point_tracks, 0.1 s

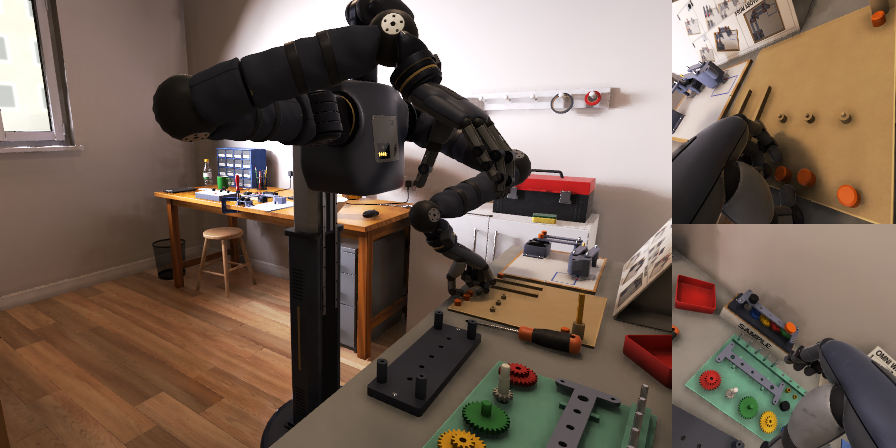R 171 -57 576, 0 97 23, 81 13 -57, 96, tips 15 -12 123, 21 106 124, 4 106 125, -13 107 122, -28 104 102. L 313 171 978, 3 97 23, -100 5 -6, 14, tips 17 -26 106, 17 -68 108, 6 -43 74, -10 -40 66, -21 -39 60. Base. Camera 388, 0 -97 -22
0: (464.8, 91.1, 0.549)
1: (419.8, 178.9, 0.609)
2: (502.3, 185.4, 0.543)
3: (0.015, -0.012, 0.123)
4: (0.021, 0.106, 0.124)
5: (0.004, 0.106, 0.125)
6: (-0.013, 0.107, 0.122)
7: (-0.028, 0.104, 0.102)
10: (470.6, 246.6, 0.950)
11: (461.4, 296.2, 0.977)
12: (475.7, 295.3, 0.979)
13: (0.017, -0.026, 0.106)
14: (0.017, -0.068, 0.108)
15: (0.006, -0.043, 0.074)
16: (-0.010, -0.040, 0.066)
17: (-0.021, -0.039, 0.060)
base: (0.000, 0.000, 0.000)

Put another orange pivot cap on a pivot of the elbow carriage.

0: (464.8, 91.2, 0.549)
1: (419.7, 179.0, 0.609)
2: (502.2, 185.4, 0.543)
10: (470.5, 246.5, 0.950)
11: (462.5, 296.1, 0.977)
12: (474.5, 295.3, 0.978)
13: (0.017, -0.030, 0.106)
14: (0.017, -0.063, 0.108)
16: (-0.010, -0.040, 0.065)
